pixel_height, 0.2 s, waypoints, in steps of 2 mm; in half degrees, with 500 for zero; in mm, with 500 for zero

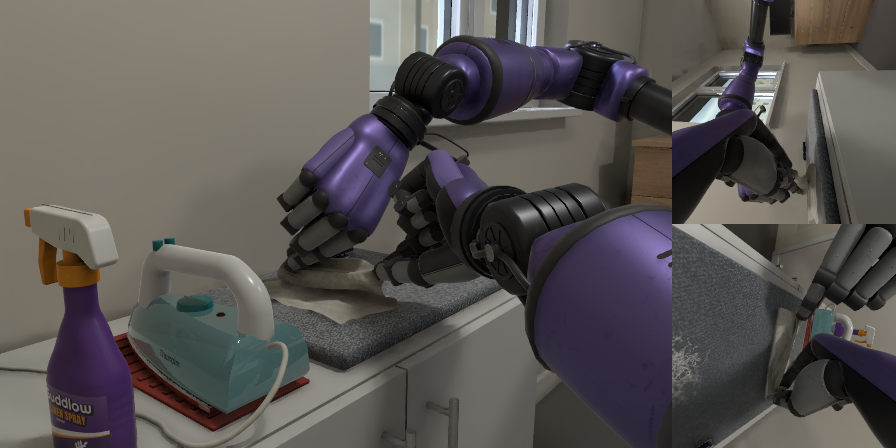R -64 240 929, -67 64 39, -19 35 -92, 0, tips 26 71 218, 30 92 221, 11 78 110, -18 75 98, -39 73 89. L 75 220 798, -63 48 61, -46 40 -79, 0, tips 26 -70 216, 30 -92 217, 11 -79 110, -18 -75 98, -39 -73 89. Camera 1112, 0 20 98, 100 1 0

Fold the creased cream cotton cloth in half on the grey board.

R291256435505500496501t504529489i504468487m500500500r499500500l501499501 L384268443505499496500t503478492i503519492m500501501r500501500l501500500
